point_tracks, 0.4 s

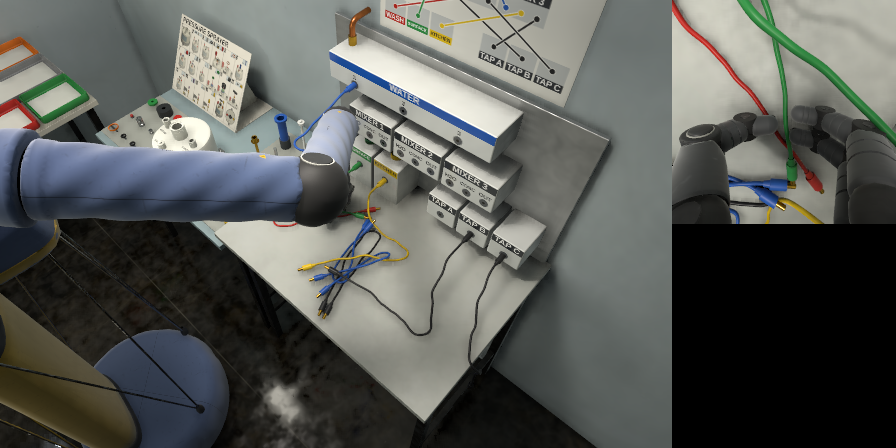R -3 -38 1472, 1 57 82, 47 -72 50, 14, tips 0 -19 158, 15 17 161, -15 18 160. Base. Camera 1961, -6 -60 -80
0: (333.7, 185.2, 1.373)
1: (331.5, 214.3, 1.463)
2: (336.8, 206.4, 1.480)
3: (0.000, -0.019, 0.158)
4: (0.015, 0.017, 0.161)
5: (-0.015, 0.018, 0.160)
base: (0.000, 0.000, 0.000)

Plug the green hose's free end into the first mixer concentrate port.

0: (331.2, 183.6, 1.376)
1: (330.0, 212.6, 1.466)
2: (334.4, 205.8, 1.481)
3: (0.000, -0.016, 0.158)
4: (0.015, 0.014, 0.159)
5: (-0.015, 0.015, 0.159)
